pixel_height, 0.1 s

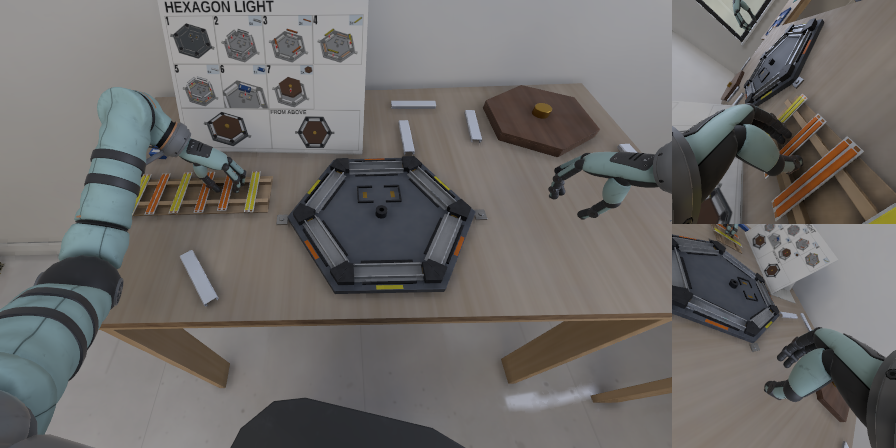R 342 371 302, -2 100 5, -51 -6 86, 32, tips 12 17 104, 17 62 105, 3 62 105. L -242 473 442, 5 100 1, -100 5 -1, 28, tips 13 -19 104, 18 -59 105, 4 -60 105. Base. Head 12 46. Camera 493, -2 81 59, 100 3 0

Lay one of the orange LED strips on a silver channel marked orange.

R570201122t500500500m500499500 L225187020500500500489t500495500i500505500m500506500 B500500500
